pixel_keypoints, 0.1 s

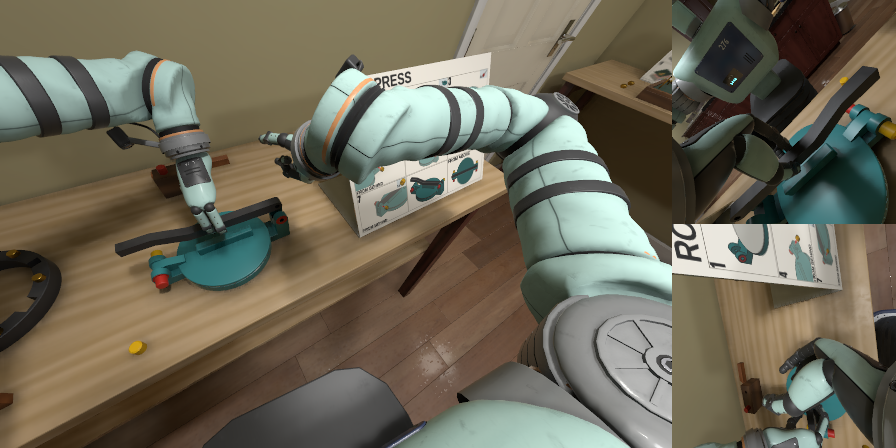R -96 -111 372, -83 -36 43, 24 46 85, 21, tips 13 16 104, 13 63 105, 5 36 62. L -210 -1 414, -7 61 79, -51 -70 50, 11, tips 13 -27 104, 18 -49 105, 3 -51 105. Base. Camera 439, 7 -61 -79

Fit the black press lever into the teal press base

R501423500430375495444406505t500500500m500500500 L348419515376493505379506518t501484494i499512495m500504498 B500500500
